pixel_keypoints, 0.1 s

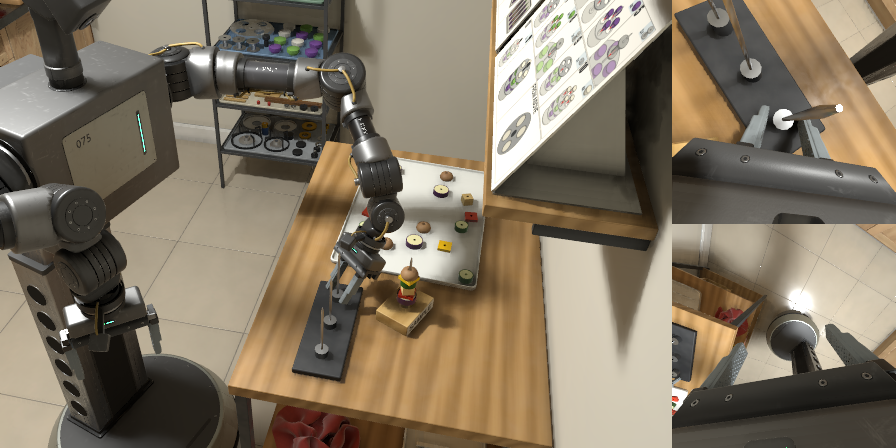R -346 212 1036, -3 77 63, -89 26 -36, 110. L 5 148 1428, -48 83 29, -56 -54 63, 42. Base. Camera 1053, 3 -77 -63

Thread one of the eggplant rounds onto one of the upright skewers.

L537514498502569497518594498 B500500500
